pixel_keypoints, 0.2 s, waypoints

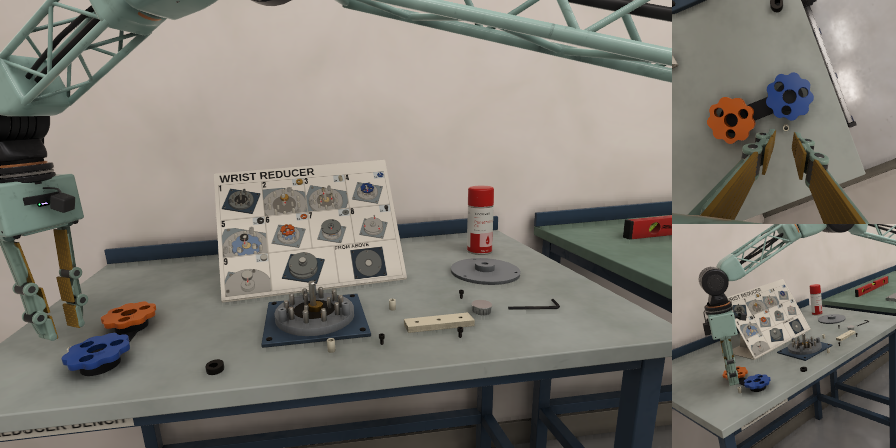R -471 162 690, 8 97 24, -42 25 -87, 34. Base. Camera 367, -6 -97 -25

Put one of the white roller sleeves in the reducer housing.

R206543499238632499207653499 B500500500
